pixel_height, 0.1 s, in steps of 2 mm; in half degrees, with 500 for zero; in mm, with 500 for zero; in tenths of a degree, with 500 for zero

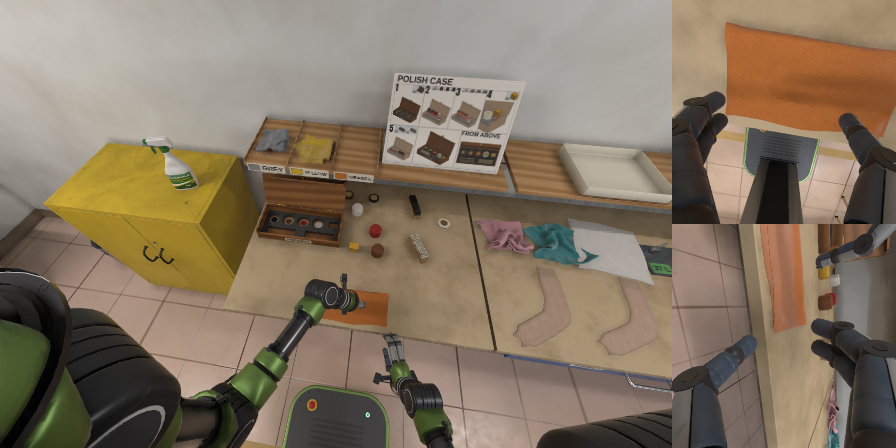R 170 949 205, -17 45 88, 6 -88 47, 53, tips 0 -35 145, 12 34 147, -12 34 146. L 25 928 332, -3 97 23, 100 5 -7, 111, tips 0 65 146, 12 -64 147, -12 -64 147. Base. Camera 1811, 0 80 60, 100 0 0

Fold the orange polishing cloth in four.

R387345431502497502501t500500500i500500500m500500500 L346303435491478496501t500500500i500500500m500500500 B500500500
